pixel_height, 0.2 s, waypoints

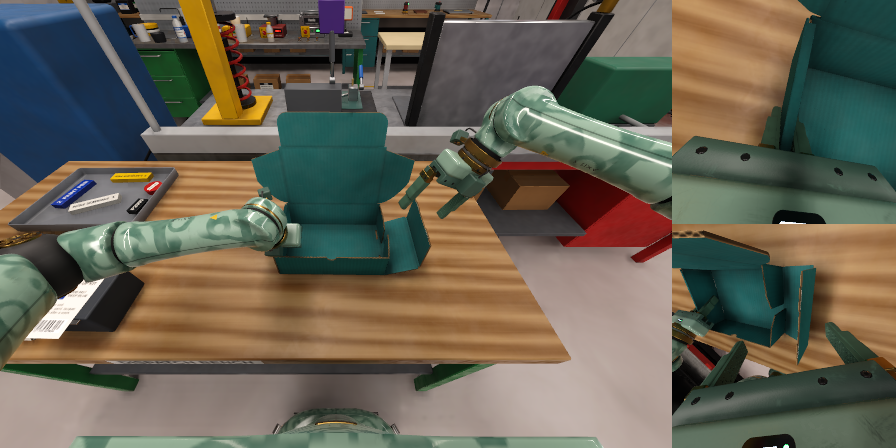R 193 343 353, -45 89 -4, 87 45 20, 110. L -134 468 356, -2 87 49, 100 3 0, 11. Base. Head 0 48. Camera 496, 0 75 67, 100 0 0

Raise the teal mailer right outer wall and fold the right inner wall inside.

R421215127494520506500 L284242022501500501499 B500500500
